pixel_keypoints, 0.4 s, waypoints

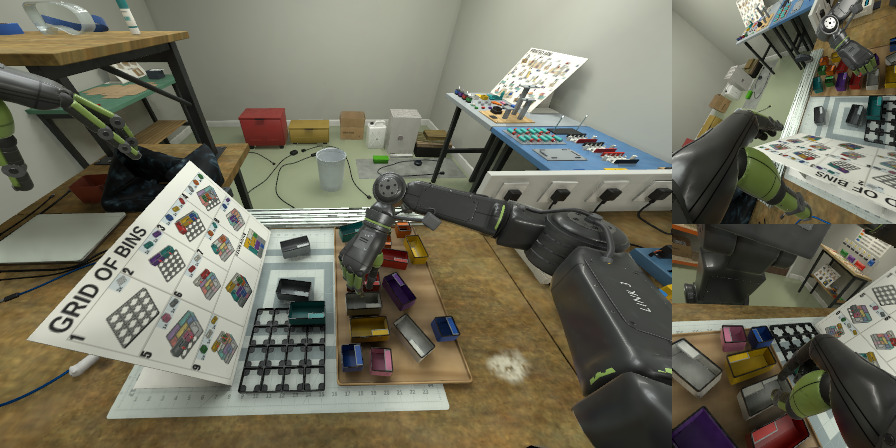R 66 144 503, 8 84 54, -70 43 -57, 4, tips 15 33 124, 16 61 125, 6 44 74, -10 40 66, -21 39 59. L -349 -82 307, 0 72 69, -69 50 -52, 96, tips 15 12 123, 21 -106 124, 4 -106 125, -13 -107 122, -28 -104 102. Base. Camera 542, 0 -72 -69

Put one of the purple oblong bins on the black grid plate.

R577514595573577556562581566t500500500i499500500m500500499r500500500l500500500 L154248500187435499296389500 B500500500
